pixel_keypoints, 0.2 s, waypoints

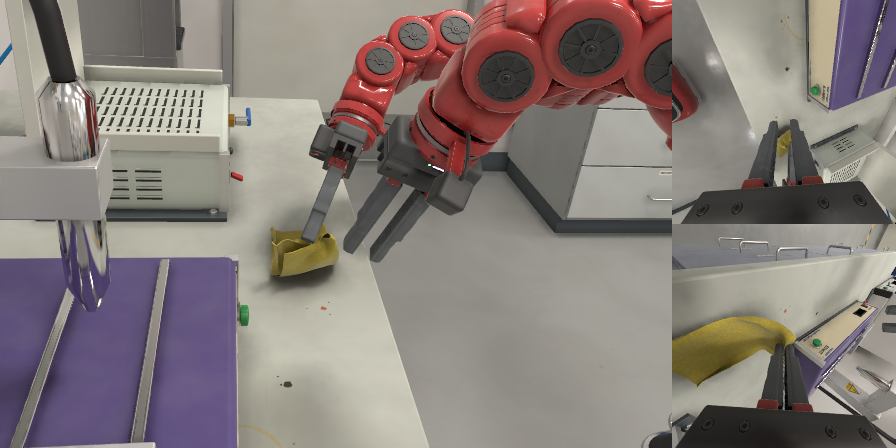R -31 11 823, -36 89 -28, 12 -26 -96, 2. L 30 19 654, -42 63 65, -90 -33 -27, 17. Camera 483, 8 -87 -49

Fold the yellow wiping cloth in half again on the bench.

R502386575473492537473480546 L592401501512519501546537501
